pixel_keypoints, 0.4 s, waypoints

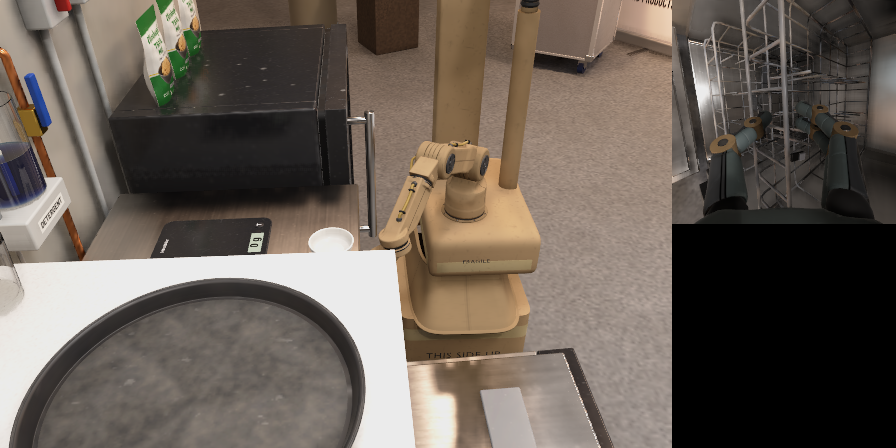R -17 214 1267, -62 78 8, -75 -55 -37, 23, tips 0 -19 122, 10 18 123, -10 18 123. Camera 1413, -6 -82 -57

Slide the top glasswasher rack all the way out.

R525586501499661501480643499t500499500i500500500m500500500
